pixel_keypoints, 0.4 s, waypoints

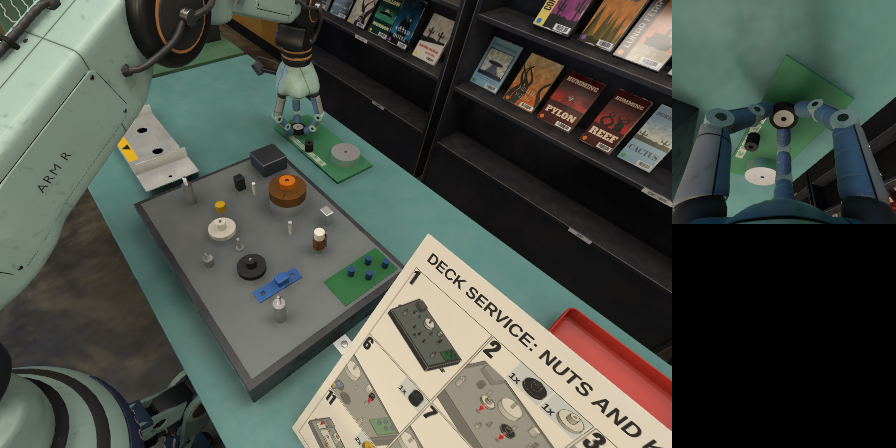R -86 -223 814, -6 65 75, 77 -45 45, 28, tips 0 -23 146, 19 11 146, -19 11 146. Base. Camera 1295, 6 -66 -75

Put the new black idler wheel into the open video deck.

R458215399454308414467302408t500506498i492495497m509496497 B500500500
